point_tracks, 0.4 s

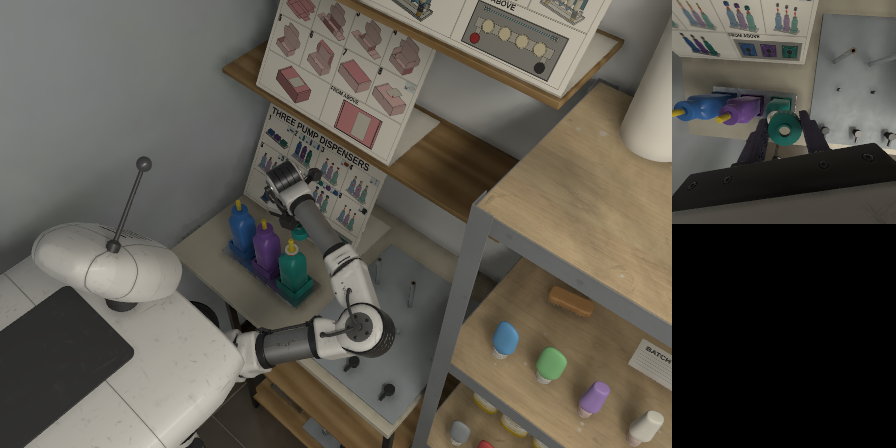R -84 10 1489, 10 45 89, 91 32 -27, 42. Base. Camera 1423, -1 -63 -78
0: (291.8, 203.1, 1.383)
1: (288.2, 223.2, 1.498)
2: (311.6, 231.6, 1.481)
base: (0.000, 0.000, 0.000)

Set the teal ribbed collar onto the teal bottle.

0: (282.9, 207.4, 1.405)
1: (278.9, 229.1, 1.516)
2: (300.9, 234.3, 1.506)
